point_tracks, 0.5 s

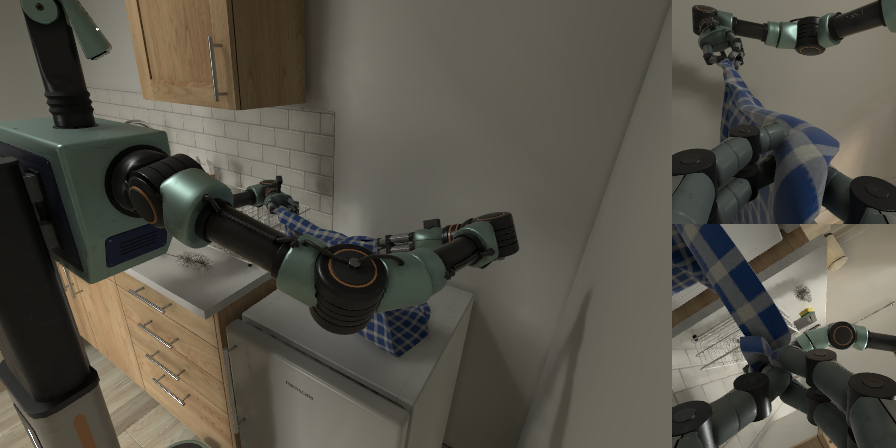R 105 54 783, -77 15 62, -64 -14 -76, 0, tips 0 -5 145, 12 4 148, -12 4 147. L -140 -32 1044, 39 35 -85, -92 10 -38, 0, tips 0 3 146, 12 -5 148, -12 -6 147. Camera 683, 2 -91 -41
0: (433.9, 241.3, 0.709)
1: (384.9, 247.9, 0.791)
2: (380.1, 247.1, 0.776)
3: (0.000, -0.005, 0.145)
4: (0.012, 0.004, 0.148)
5: (-0.012, 0.004, 0.147)
10: (277.0, 200.2, 1.147)
11: (283.8, 212.5, 1.041)
12: (290.5, 211.9, 1.048)
13: (0.000, 0.003, 0.146)
14: (0.012, -0.005, 0.148)
15: (-0.012, -0.006, 0.147)

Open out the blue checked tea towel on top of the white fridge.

0: (434.0, 241.3, 0.709)
1: (384.9, 247.9, 0.791)
2: (380.1, 247.1, 0.776)
3: (0.000, 0.017, 0.132)
4: (0.012, -0.017, 0.137)
5: (-0.012, -0.015, 0.137)
10: (277.0, 200.1, 1.147)
11: (283.8, 212.5, 1.041)
12: (290.5, 211.9, 1.048)
13: (0.000, -0.021, 0.131)
14: (0.012, 0.015, 0.136)
15: (-0.012, 0.014, 0.137)
